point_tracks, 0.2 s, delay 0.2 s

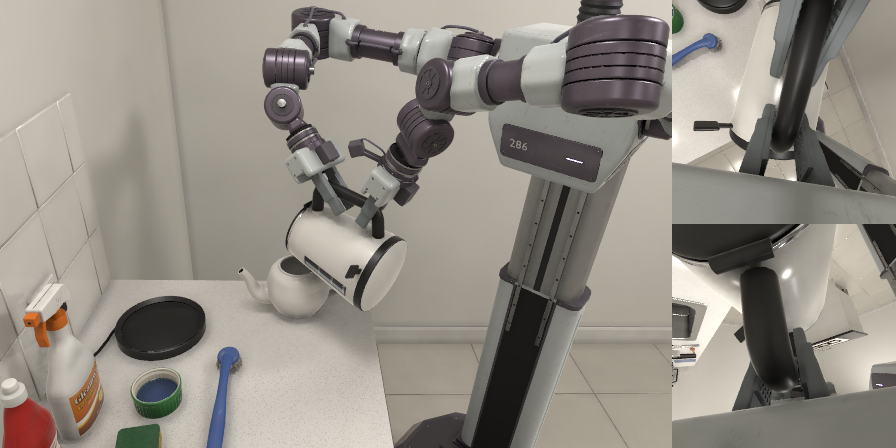R 21 -23 949, 52 85 -1, 60 -36 71, 24. L 54 -4 934, -37 64 67, 60 -39 70, 23. Camera 740, 5 -87 -49
0: (312.9, 156.2, 0.951)
1: (339.1, 214.6, 0.934)
2: (352.7, 206.7, 0.965)
10: (393.0, 175.1, 0.853)
11: (370.3, 216.2, 0.949)
12: (357.4, 225.1, 0.919)

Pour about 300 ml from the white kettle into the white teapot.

0: (311.4, 155.1, 0.953)
1: (341.8, 210.8, 0.943)
2: (348.1, 207.3, 0.957)
10: (391.7, 172.1, 0.853)
11: (366.3, 216.4, 0.940)
12: (360.2, 220.6, 0.926)
